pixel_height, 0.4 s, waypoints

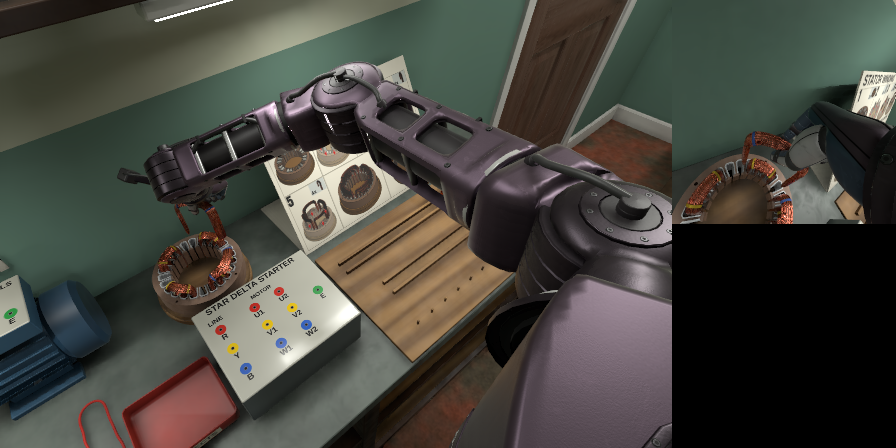R -280 504 514, -31 95 6, 23 1 97, 0, tips 13 28 105, 13 46 106, 5 37 58, -8 35 51, -18 34 46. Base. Camera 674, -3 74 67, 100 4 0

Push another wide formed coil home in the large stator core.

R198209155501501500499t501507498i501495499m500500500r500500500l500499501 B500500500
